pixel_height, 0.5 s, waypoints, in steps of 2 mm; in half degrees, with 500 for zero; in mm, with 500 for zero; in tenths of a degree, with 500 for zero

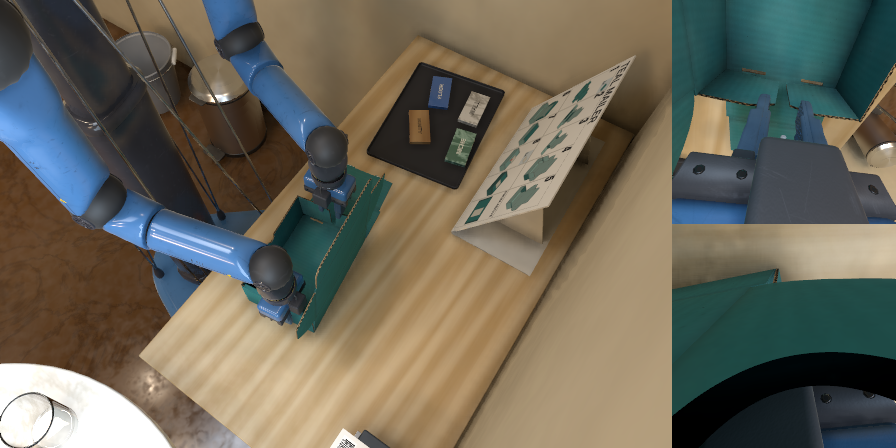R -143 1072 368, 2 100 -1, -46 0 -89, 15. L -54 1027 589, -1 100 1, -89 -1 45, 30. Base. Camera 1912, -4 88 47, 100 4 0

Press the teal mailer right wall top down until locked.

R288313416500500501515 L331207441500500501501 B500500500
